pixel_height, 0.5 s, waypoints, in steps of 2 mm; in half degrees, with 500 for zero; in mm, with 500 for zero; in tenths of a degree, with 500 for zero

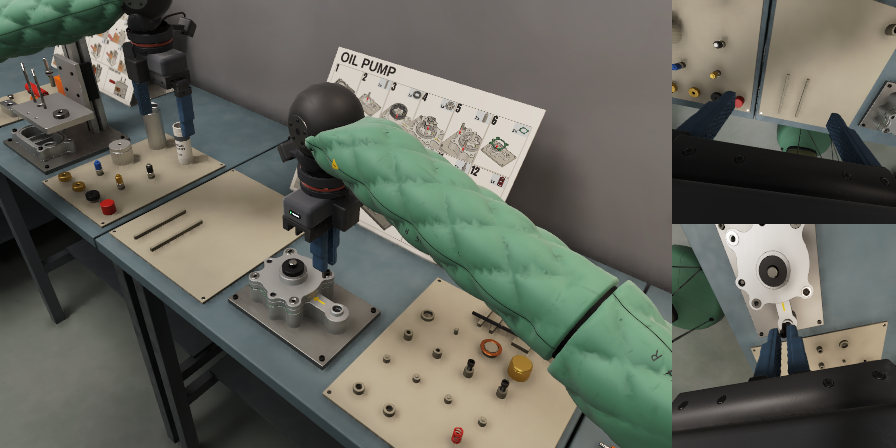R -3 477 541, 0 100 -1, 64 0 77, 9. L -283 406 818, -1 100 0, 77 0 -64, 110. Base. Camera 1388, 2 61 79, 100 -3 0

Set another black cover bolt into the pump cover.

R260240455500500501498 L165116491 B500500500
